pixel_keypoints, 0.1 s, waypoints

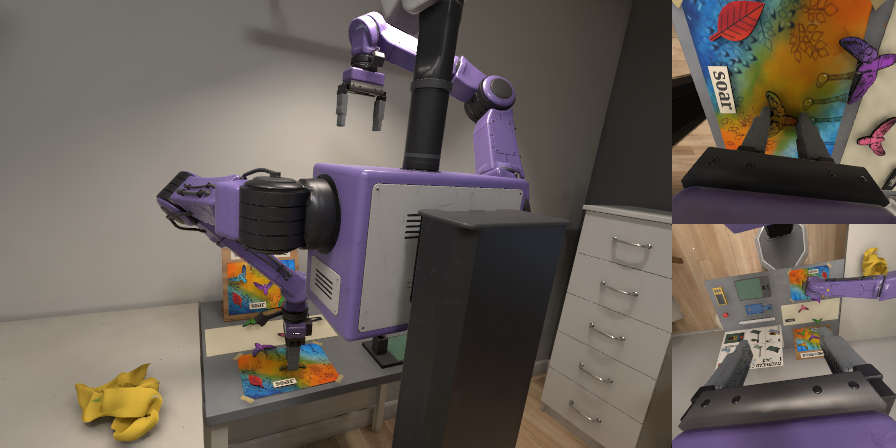R 59 -253 823, -8 98 20, -89 2 -45, 94. L -118 365 873, -8 97 21, -23 -22 95, 38. Base. Camera 560, 8 -98 -21

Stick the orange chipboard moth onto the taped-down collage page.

R527274500 L459631497455684492458701502 B500500500
